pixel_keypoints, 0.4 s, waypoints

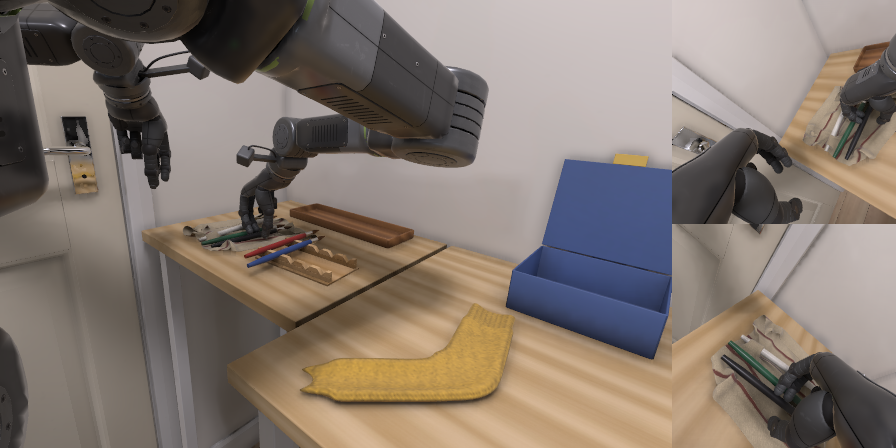R -161 12 780, -3 95 31, -75 -22 63, 25, tips 15 27 125, 24 66 125, 6 67 125, -10 40 66, -21 39 60. L -300 -80 624, -4 95 31, 27 30 -92, 38, tips 15 -20 125, 24 -73 126, 7 -73 125, -10 -40 66, -22 -39 60. Base. Camera 273, 3 -95 -30

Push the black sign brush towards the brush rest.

R420412498427501500416495495t500500500i500500501m500499500r500500500l499500499 L313315500318434497324423504t500501500i500499500m500501500r500500500l500500500 B500500500
